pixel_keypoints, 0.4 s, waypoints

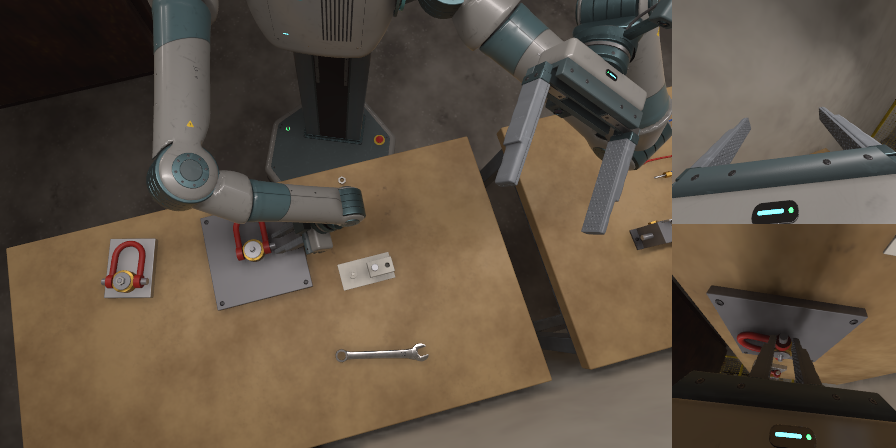R -143 47 1072, -65 33 69, 25 94 -22, 29. L 245 -27 475, -36 92 -13, -87 -38 -32, 128. Camera 1976, 0 -22 -98

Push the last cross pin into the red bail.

R476501428453513449455537447 L745322500667421500759500500
